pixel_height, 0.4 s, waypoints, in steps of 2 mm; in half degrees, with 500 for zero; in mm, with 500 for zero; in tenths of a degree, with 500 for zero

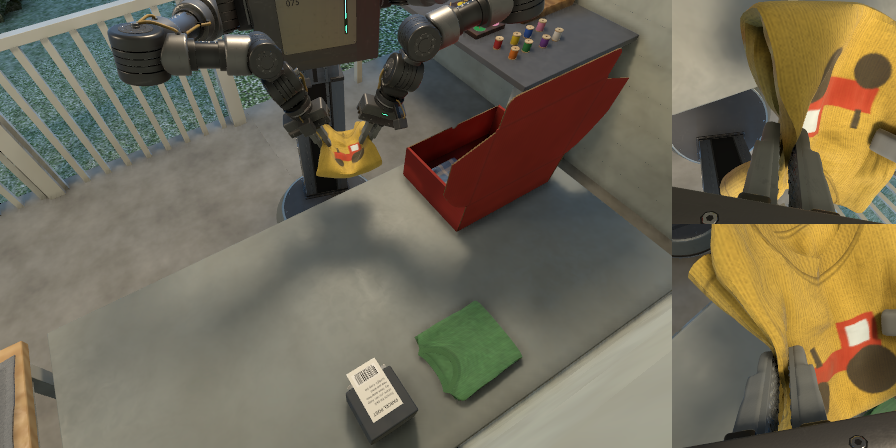R -65 726 776, 39 92 3, 92 -40 7, 9. L 44 726 783, -40 92 -3, -91 -40 -7, 8. Base. Camera 1777, -4 82 58, 100 5 0

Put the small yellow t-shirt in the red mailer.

R324142525500500500496 L365139526500500500496 B516501583
